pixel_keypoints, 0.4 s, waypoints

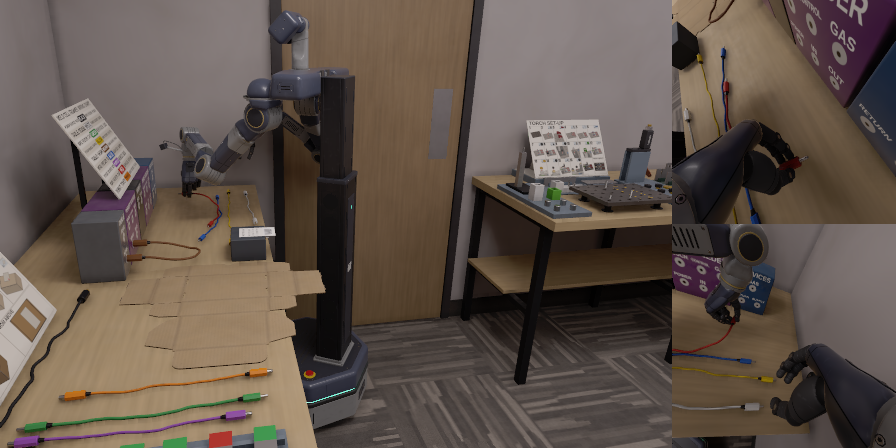R -406 -299 2201, -5 99 14, -99 -7 12, 28, tips 15 25 124, 24 69 125, 6 68 125, -10 40 66, -21 39 59. L -620 -132 2072, -21 71 67, -25 -70 67, 9, tips 14 -34 125, 24 -57 125, 6 -59 125, -10 -43 56, -22 -42 51. Base. Camera 667, 2 -94 -35

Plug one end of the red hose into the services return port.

R409357500414398500402397500t500500500i500501500m500500500r500500499l501500499 L340418495341451493341455497t503478492i498510496m500510496r500500500l500500500 B500500500
